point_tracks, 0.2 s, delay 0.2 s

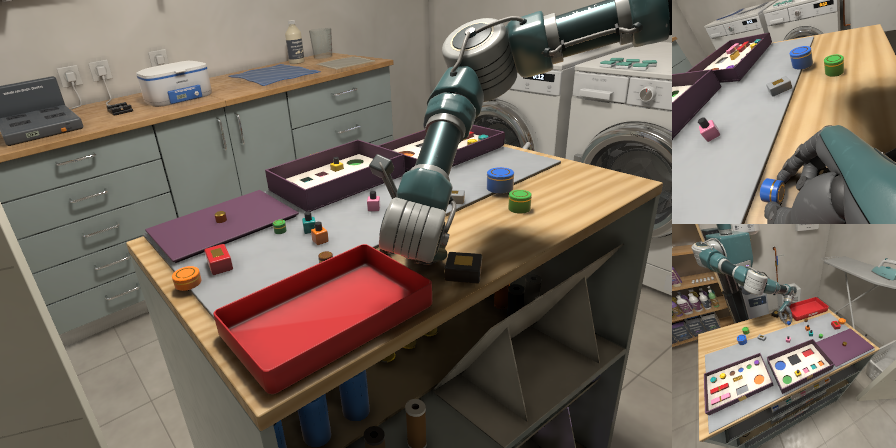R 100 37 866, -40 36 85, 83 -26 49, 11, tips 15 28 124, 16 65 126, 6 44 74, -10 41 65, -22 39 60. Base. Camera 449, -10 -89 -45
0: (434.0, 219.0, 0.765)
1: (387.1, 247.4, 0.859)
2: (401.3, 242.3, 0.874)
3: (0.015, 0.028, 0.124)
4: (0.016, 0.065, 0.126)
5: (0.006, 0.044, 0.074)
6: (-0.010, 0.041, 0.065)
7: (-0.022, 0.039, 0.060)
base: (0.000, 0.000, 0.000)

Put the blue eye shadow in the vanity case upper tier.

0: (434.1, 219.2, 0.765)
1: (389.8, 246.6, 0.862)
2: (398.9, 243.3, 0.872)
3: (0.016, 0.038, 0.122)
4: (0.017, 0.053, 0.122)
5: (0.006, 0.044, 0.071)
6: (-0.010, 0.041, 0.062)
7: (-0.021, 0.040, 0.058)
